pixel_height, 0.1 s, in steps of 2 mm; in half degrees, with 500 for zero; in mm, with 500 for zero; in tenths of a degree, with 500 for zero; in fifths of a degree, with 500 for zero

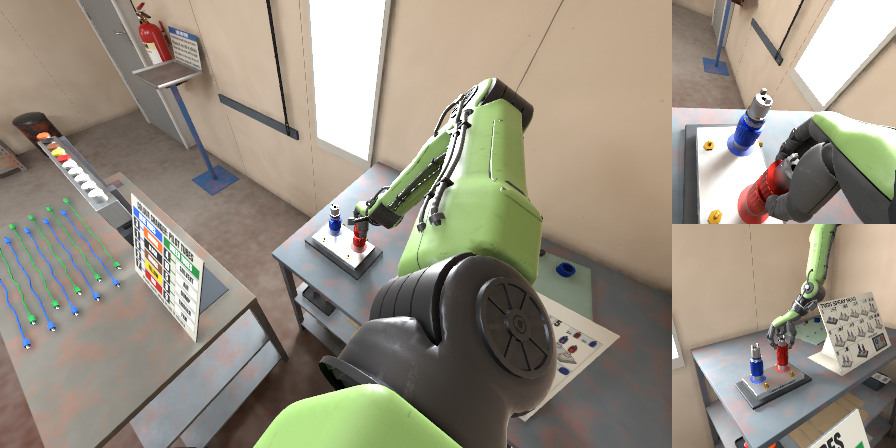R 78 654 530, -8 100 0, -12 -1 99, 38, tips 15 19 124, 24 72 125, 6 73 125, -10 44 56. Base. Head -52 50. Camera 1629, 0 77 64, 100 0 0

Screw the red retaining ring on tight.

R360228487500504502485t501508499i499494499m500494499r500500500 B500500500
